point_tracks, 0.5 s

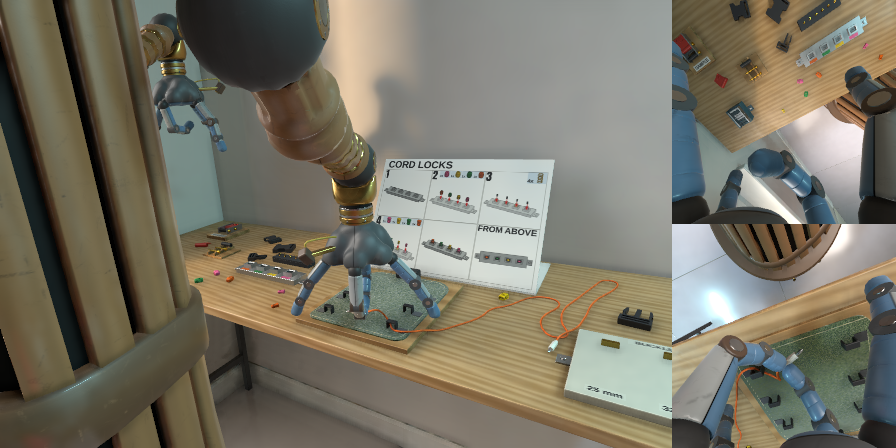R 51 167 788, 8 96 27, 18 -28 94, 1, tips 0 -10 162, 129 0 170, 0 10 162, -129 0 170. L -393 -201 1106, 8 96 27, 93 2 -36, 195, tips 0 110 179, 144 0 159, 0 -110 179, 26 0 114. Base. Camera 419, -8 -96 -27
0: (358.1, 251.9, 0.756)
1: (361.6, 314.6, 0.779)
2: (363.0, 309.3, 0.798)
3: (0.000, -0.010, 0.162)
4: (0.129, 0.000, 0.170)
5: (0.000, 0.010, 0.162)
6: (-0.129, 0.000, 0.170)
10: (177.7, 99.2, 1.073)
11: (219.9, 144.8, 1.066)
12: (154.2, 148.2, 1.145)
13: (0.000, 0.110, 0.179)
14: (0.144, 0.000, 0.159)
15: (0.000, -0.110, 0.179)
16: (0.026, 0.000, 0.114)
base: (0.000, 0.000, 0.000)

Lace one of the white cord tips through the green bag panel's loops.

0: (359.5, 250.2, 0.766)
1: (361.2, 311.9, 0.790)
2: (365.6, 307.1, 0.807)
3: (0.000, -0.008, 0.160)
4: (0.129, 0.000, 0.169)
5: (-0.001, 0.008, 0.161)
10: (177.7, 99.1, 1.073)
11: (219.9, 144.7, 1.066)
12: (154.2, 148.1, 1.145)
14: (0.146, 0.000, 0.158)
